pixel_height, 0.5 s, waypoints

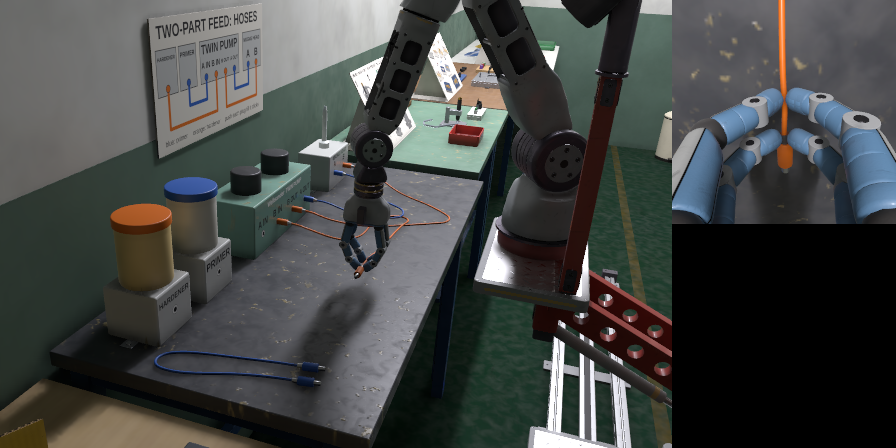R 81 597 1202, 0 100 0, 95 0 -31, 1, tips 18 -8 148, 18 9 148, -18 10 147, -18 -10 146. Base. Camera 654, 1 39 92, 100 -4 0

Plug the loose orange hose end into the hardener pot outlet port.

R313294069499520500499t500508497i500489495m500493497r500507497 B500500500
